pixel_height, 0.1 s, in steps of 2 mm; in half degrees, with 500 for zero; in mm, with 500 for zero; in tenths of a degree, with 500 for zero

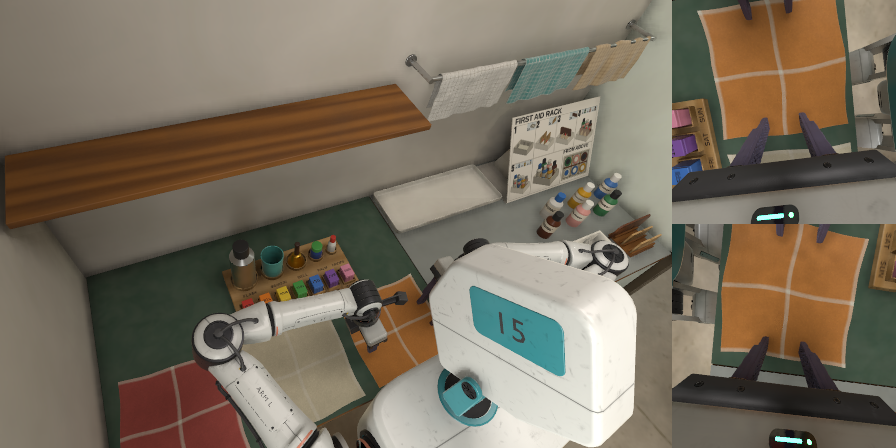R 374 1006 502, -19 98 -9, -42 0 91, 57. L 195 1004 419, 19 98 9, 43 0 -90, 56. Base. Camera 1792, 9 79 61, 99 -12 0

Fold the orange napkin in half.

R427311390500500500500 L365336391500500500500
